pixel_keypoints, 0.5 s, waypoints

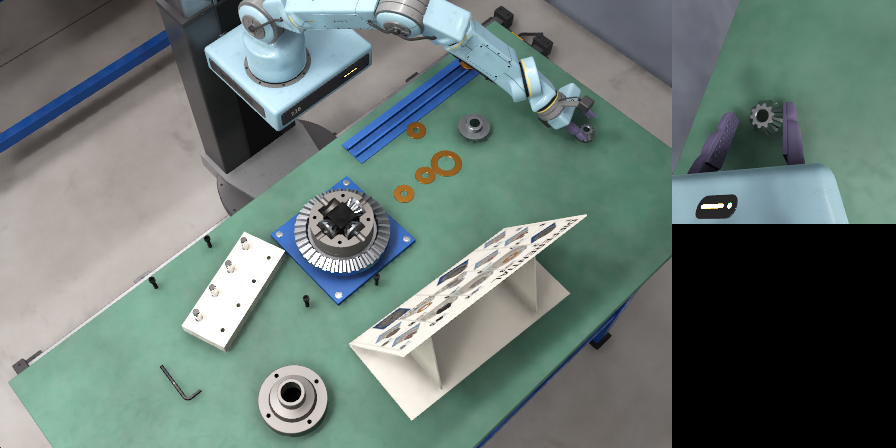R 547 -201 1720, 76 56 33, -40 80 -44, 55. Base. Camera 1453, -4 -49 -87

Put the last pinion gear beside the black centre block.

R707324511
